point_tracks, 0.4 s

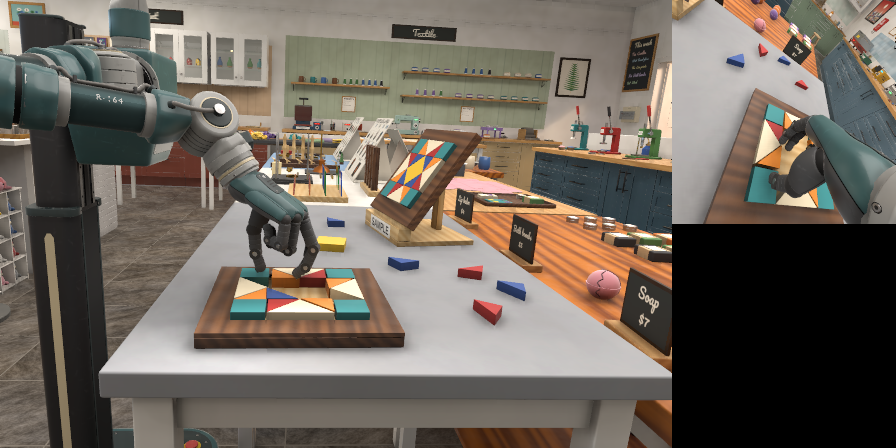R -82 60 696, -5 97 22, 99 8 -15, 43, tips 15 18 125, 23 78 125, 6 75 126, -10 40 62, -21 39 56. Base. Camera 261, 5 -97 -22
0: (281.0, 182.2, 0.670)
1: (258.1, 261.8, 0.701)
2: (300.2, 265.9, 0.691)
3: (0.015, 0.018, 0.125)
4: (0.023, 0.078, 0.125)
5: (0.006, 0.075, 0.126)
6: (-0.010, 0.040, 0.062)
7: (-0.021, 0.039, 0.056)
base: (0.000, 0.000, 0.000)

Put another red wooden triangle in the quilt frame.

0: (330.8, 165.1, 0.692)
1: (308.7, 242.0, 0.730)
2: (346.2, 247.6, 0.709)
3: (0.015, 0.019, 0.125)
4: (0.024, 0.075, 0.126)
6: (-0.010, 0.040, 0.065)
7: (-0.021, 0.039, 0.059)
